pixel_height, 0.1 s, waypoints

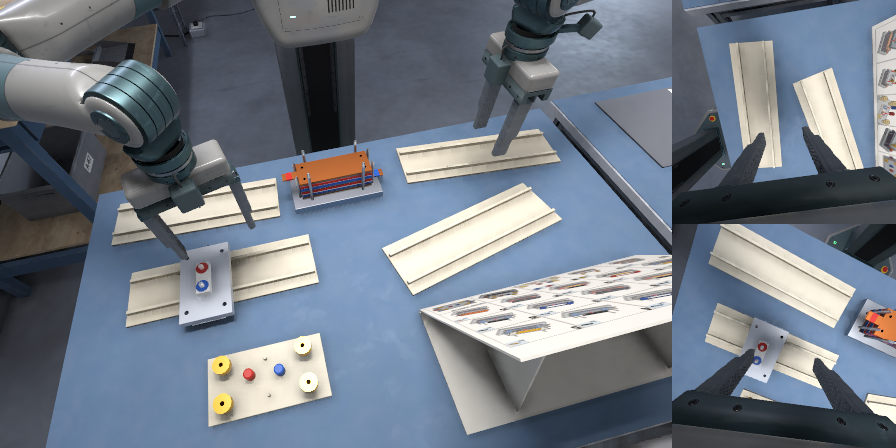R -227 485 320, 0 100 1, 88 -1 47, 108. L 269 473 522, 0 100 0, 22 0 -98, 68. Base. Camera 603, -4 82 57, 100 5 0

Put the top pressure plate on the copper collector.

R195265084499529500500 L489134130499500500500 B500500500
